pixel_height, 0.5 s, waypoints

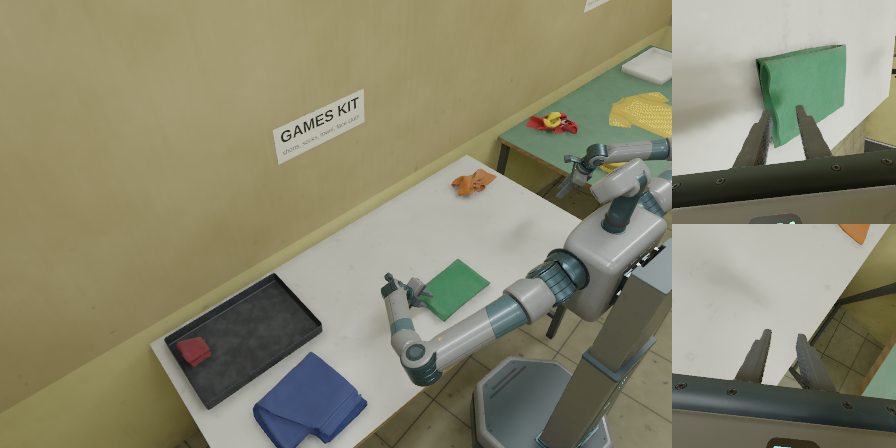R 885 1455 1640, -21 94 27, 39 -17 90, 38. L 252 1553 1164, 53 74 41, 59 -67 45, 36. Base. Camera 1625, -4 70 72, 100 6 0

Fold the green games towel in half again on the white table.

R560190170 L423298089500500500500 B500500500
